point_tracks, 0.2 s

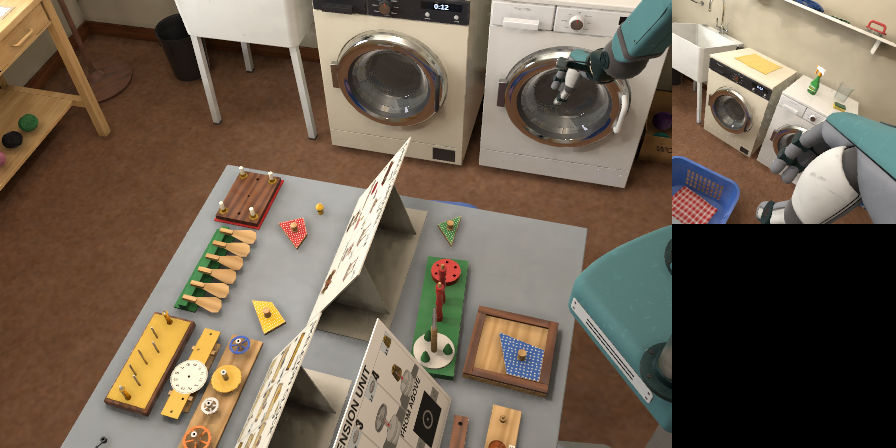R 460 -271 1437, -25 53 81, 24 -78 58, 30, tips 15 25 124, 23 69 126, 6 69 126. Base. Camera 2218, -10 -64 -76
0: (590.1, 48.4, 1.340)
1: (557.9, 99.4, 1.422)
2: (559.1, 83.3, 1.451)
3: (0.015, 0.025, 0.124)
4: (0.023, 0.069, 0.126)
5: (0.006, 0.069, 0.126)
base: (0.000, 0.000, 0.000)

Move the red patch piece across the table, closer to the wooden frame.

0: (591.7, 48.7, 1.336)
1: (559.1, 99.7, 1.419)
2: (560.3, 83.5, 1.448)
3: (0.015, 0.024, 0.124)
5: (0.006, 0.070, 0.125)
base: (0.003, 0.000, 0.013)
